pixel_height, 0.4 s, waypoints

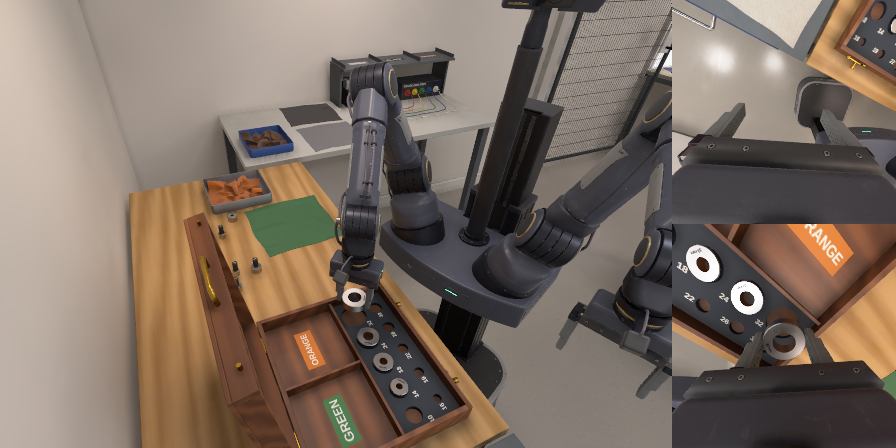R 57 690 631, -1 100 0, -94 -1 35, 57. L 439 549 369, 0 100 0, -70 0 71, 110. Base. Camera 772, 1 60 80, 100 -2 0

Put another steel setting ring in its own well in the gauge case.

R354309047500500500491 L600363224 B500500500
